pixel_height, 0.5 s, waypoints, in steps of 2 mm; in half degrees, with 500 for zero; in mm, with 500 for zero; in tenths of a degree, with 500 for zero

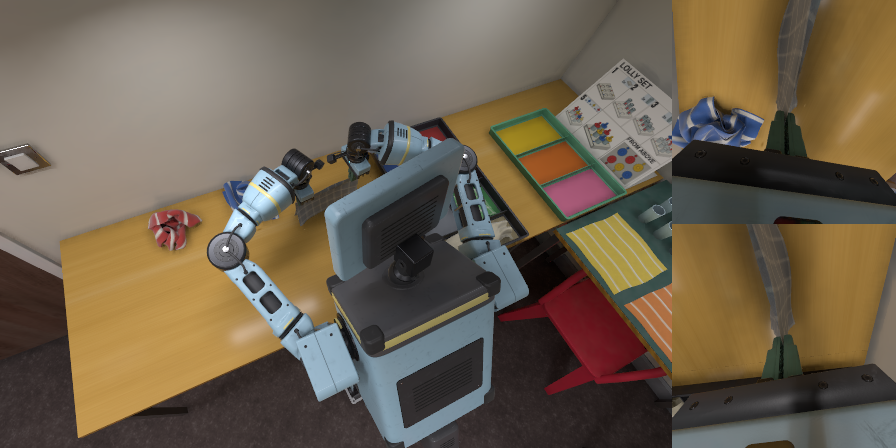R 99 1005 717, -2 100 3, -50 -4 86, 2. L -80 1004 612, -2 100 4, 50 4 -86, 2. Base. Camera 1943, 4 89 46, 100 -4 0

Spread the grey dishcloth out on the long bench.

R352175481501493501498 L301203480501493501498 B500500500
